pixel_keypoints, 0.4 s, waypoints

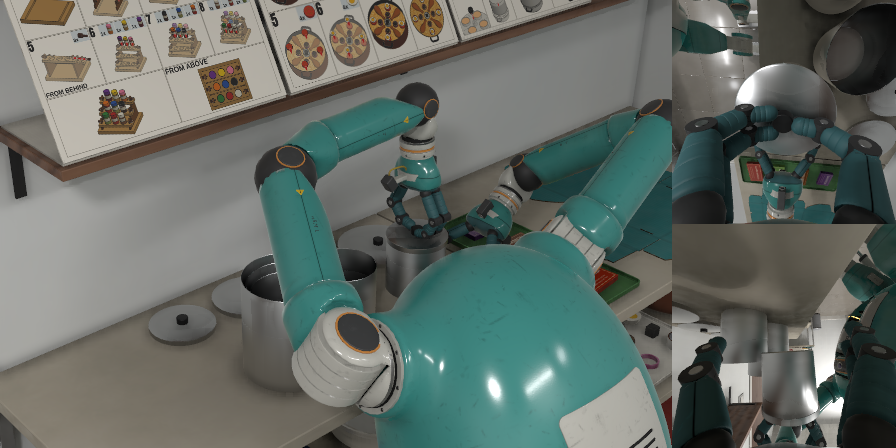R 220 81 2005, -61 76 -22, 68 36 -65, 126, tips 0 -75 145, 12 74 147, -12 74 147. L 141 15 1881, 3 91 42, -67 -29 68, 12, tips 0 16 129, 12 -14 131, -12 -12 131. Base. Camera 1110, 1 -88 -47

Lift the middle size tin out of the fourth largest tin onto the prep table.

R654491500588541500647586500t500500500i500499499m500499500 L578459514574550511582555516t500484490i500515491m500514491 B500500500
